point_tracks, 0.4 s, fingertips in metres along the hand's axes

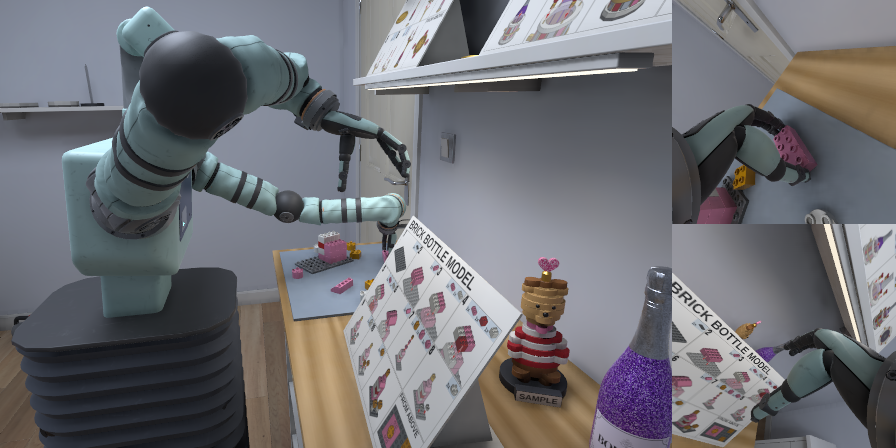R 57 -71 649, 23 97 5, 97 -22 -14, 81, tips 13 -10 103, 18 89 104, 3 89 105. L 167 96 1324, 1 96 29, 0 29 -96, 58, tips 13 -4 105, 17 -75 105, 3 -75 105. Base. Camera 504, -2 -96 -29
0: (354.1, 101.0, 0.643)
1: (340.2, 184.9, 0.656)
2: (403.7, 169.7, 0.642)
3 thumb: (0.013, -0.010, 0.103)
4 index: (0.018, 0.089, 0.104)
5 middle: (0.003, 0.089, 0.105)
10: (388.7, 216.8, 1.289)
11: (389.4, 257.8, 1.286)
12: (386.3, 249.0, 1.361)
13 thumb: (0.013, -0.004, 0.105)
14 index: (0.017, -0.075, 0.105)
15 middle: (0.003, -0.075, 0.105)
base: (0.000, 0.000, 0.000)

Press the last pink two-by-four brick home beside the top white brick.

0: (354.1, 101.1, 0.643)
1: (340.2, 185.0, 0.656)
2: (403.7, 169.8, 0.642)
10: (388.7, 216.7, 1.289)
11: (389.1, 256.9, 1.293)
12: (386.6, 249.8, 1.354)
13 thumb: (0.013, -0.013, 0.105)
14 index: (0.017, -0.069, 0.105)
15 middle: (0.004, -0.070, 0.104)
